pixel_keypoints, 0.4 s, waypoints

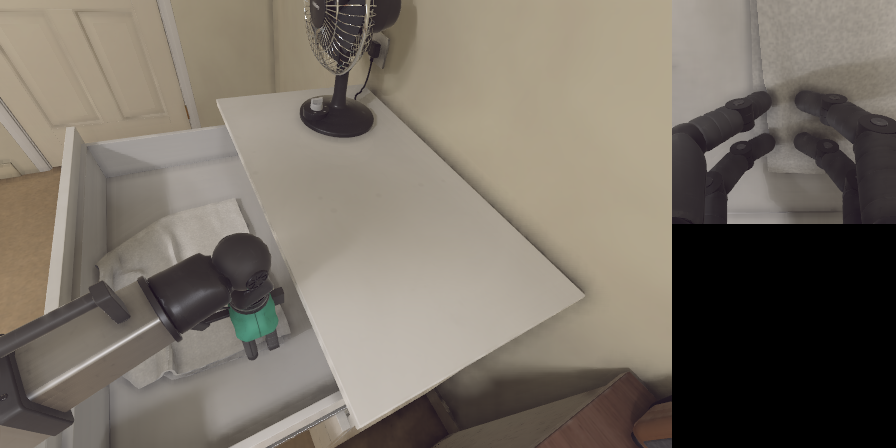R -149 208 568, -12 65 75, -43 -71 55, 16, tips 19 -16 146, 18 16 147, -18 15 147, -18 -15 147. Camera 602, 12 -65 -75

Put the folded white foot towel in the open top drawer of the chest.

R415620500423670508419656492t500509500i500491500m500490500r500509500
